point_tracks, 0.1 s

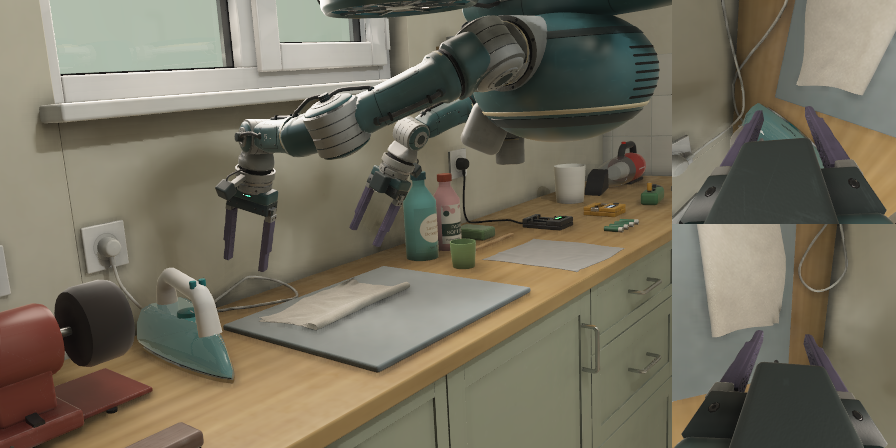R 65 18 1510, -38 88 29, -66 -48 57, 60. L -163 62 1290, -14 92 37, 90 28 -34, 61. Camera 433, -8 -98 -19
0: (388.5, 180.6, 1.475)
1: (378.8, 240.7, 1.487)
2: (352.7, 222.3, 1.533)
10: (251.6, 195.5, 1.246)
11: (264.4, 264.1, 1.276)
12: (225.8, 250.8, 1.304)

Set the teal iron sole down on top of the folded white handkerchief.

0: (397.3, 162.7, 1.478)
1: (387.9, 222.9, 1.489)
2: (361.4, 205.2, 1.535)
10: (239.3, 181.2, 1.216)
11: (252.5, 248.7, 1.262)
12: (208.7, 237.6, 1.269)
